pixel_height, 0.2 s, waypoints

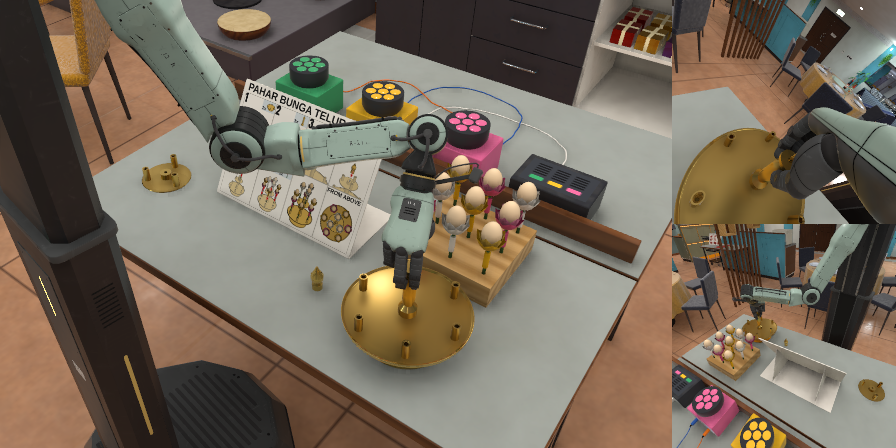R 141 883 867, 0 100 -1, -34 -1 -94, 18, tips 20 36 149, 31 73 150, 8 73 150, -14 51 67. Base. Camera 1060, 0 66 75, 100 0 0

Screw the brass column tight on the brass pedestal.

R410274176501491500499t500499500i500501500m500501500r500500500 B500500500
